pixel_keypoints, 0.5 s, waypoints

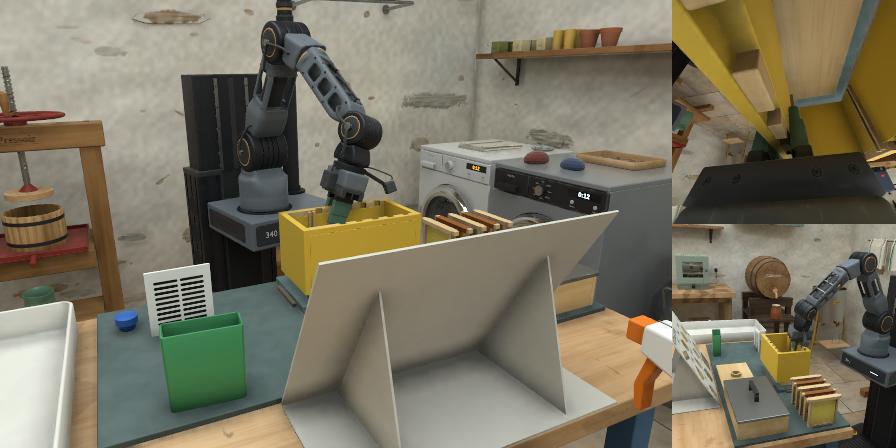R -3 -13 1061, -28 95 14, 42 26 -87, 15. Base. Camera 441, -1 -96 -29

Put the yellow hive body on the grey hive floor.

R515412511497490504501494516
